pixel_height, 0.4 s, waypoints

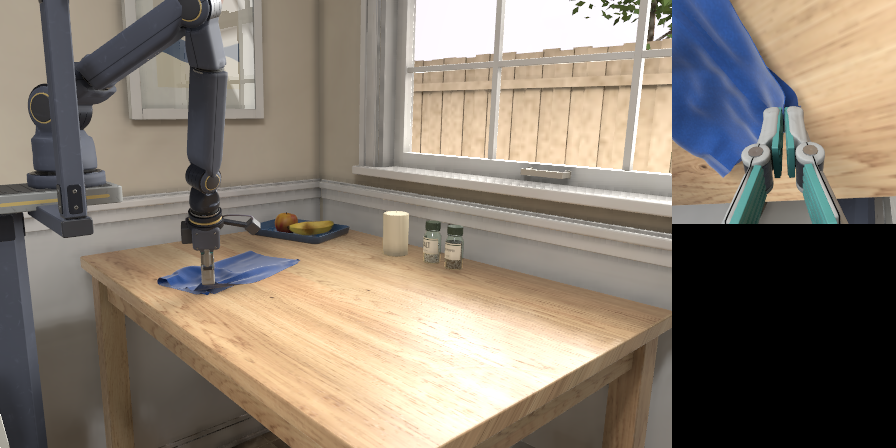R -263 339 1108, -7 94 33, 20 33 -92, 1. Camera 381, 0 20 98, 100 0 0

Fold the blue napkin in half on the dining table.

R207281029517502504499
